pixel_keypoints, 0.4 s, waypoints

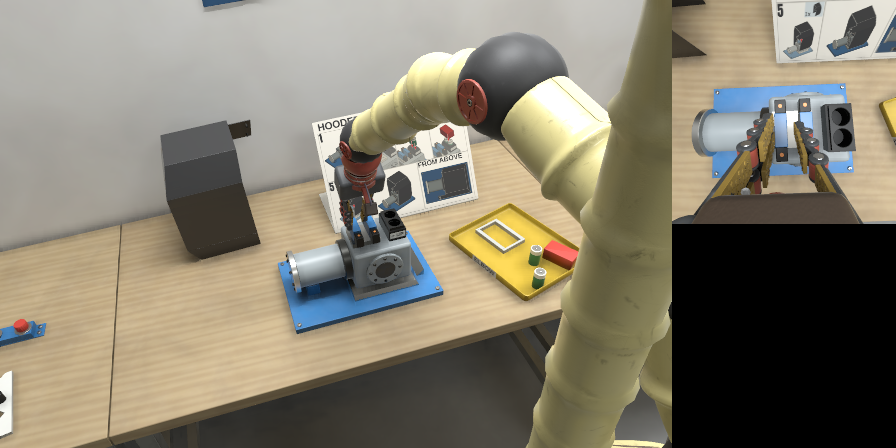R 44 -18 1203, -1 47 88, 96 -24 14, 26. Base. Camera 969, -9 -76 -64

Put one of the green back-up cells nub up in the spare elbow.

R564430475543480476572470479 B500500500
